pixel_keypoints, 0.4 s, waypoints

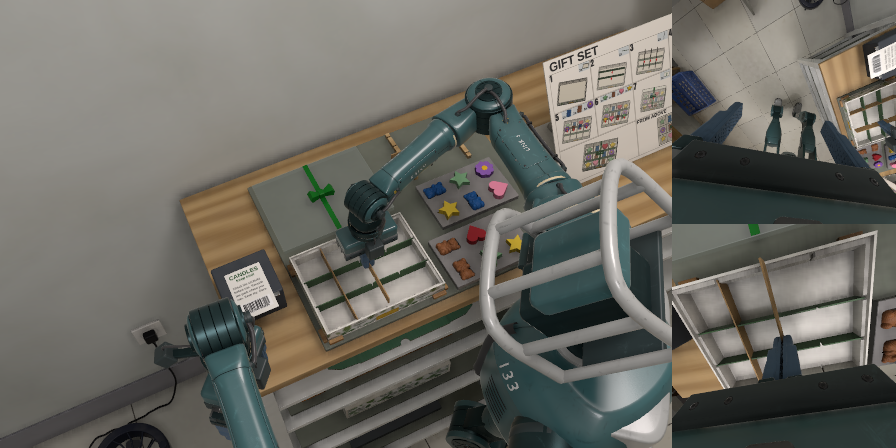R 64 74 1431, 5 55 84, 91 -37 19, 1. L -129 245 1016, 7 58 81, 26 -80 54, 110. Base. Camera 2147, -7 -58 -81

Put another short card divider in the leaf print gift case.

R527510500525560500532556499 L395699500
